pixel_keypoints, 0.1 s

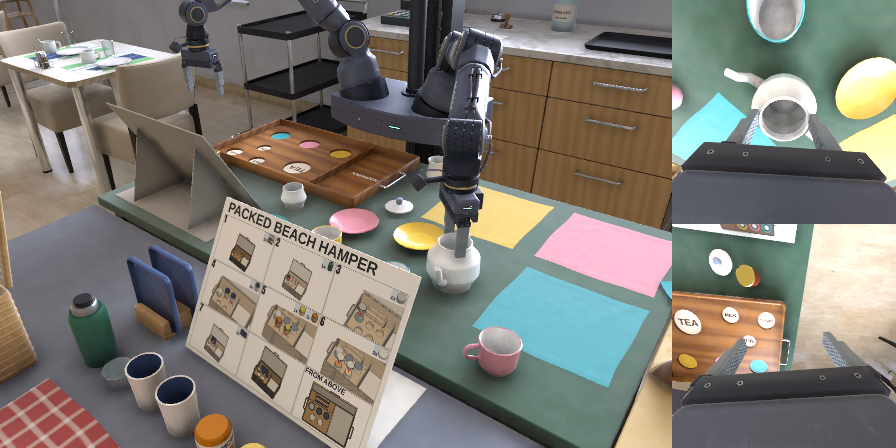R -406 -418 1689, 3 86 51, -87 -22 43, 110. L 243 34 1115, 3 86 51, -9 -50 86, 71. Base. Camera 711, -3 -86 -51

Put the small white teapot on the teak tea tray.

R363239500 L621439496612503493623533500
